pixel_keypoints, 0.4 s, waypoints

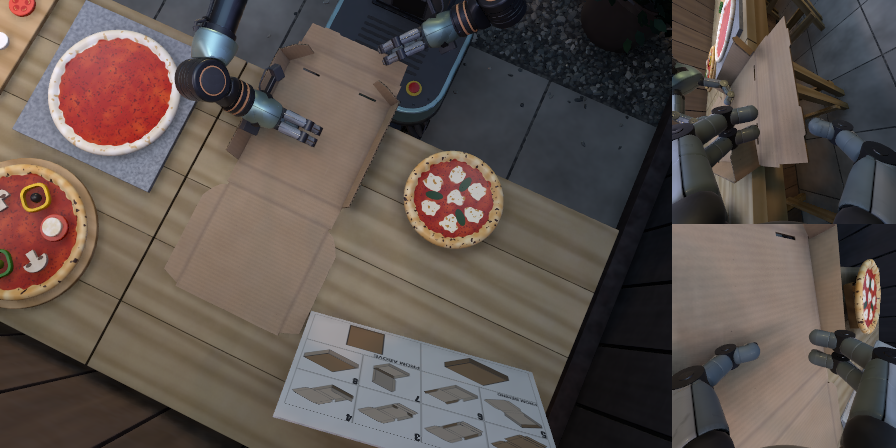R -57 -175 1093, 69 25 68, 58 37 -72, 49, tips 0 -33 130, 12 33 132, -12 33 131. L 101 -334 1133, -82 25 51, 41 -36 84, 50, tips 0 34 131, 12 -33 132, -12 -33 132. Base. Camera 1086, 0 -16 -99

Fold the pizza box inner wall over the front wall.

R421327512459356512481370506t500492502i500500500m500500500 L604211511553248507544253512t500500500i500500500m500500500
